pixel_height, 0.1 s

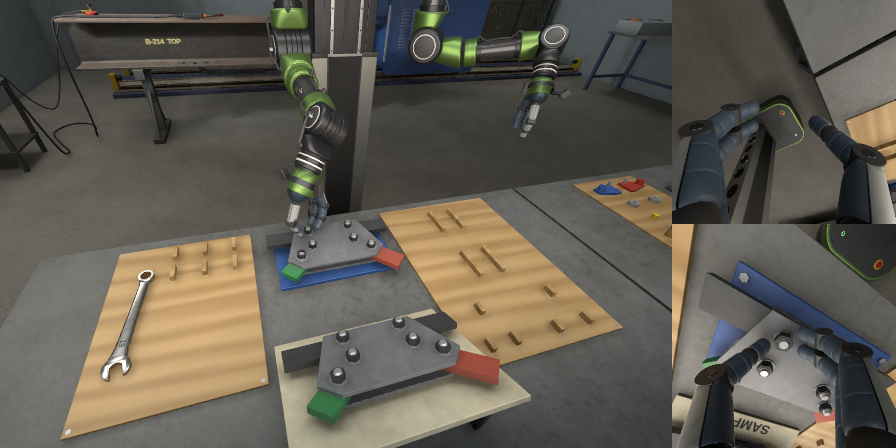R -49 482 576, 3 100 -3, 62 1 79, 29, tips 0 -24 146, 12 22 147, -12 22 147. L 591 373 946, 0 100 1, -30 0 -95, 55, tips 0 37 146, 12 -35 146, -12 -36 146. Base. Camera 537, 2 63 77, 100 -4 0

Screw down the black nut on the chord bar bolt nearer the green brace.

R307226054499491500500t500500500i500500500m500500500 L521128164500500500501i500500500m500500500 B500500500
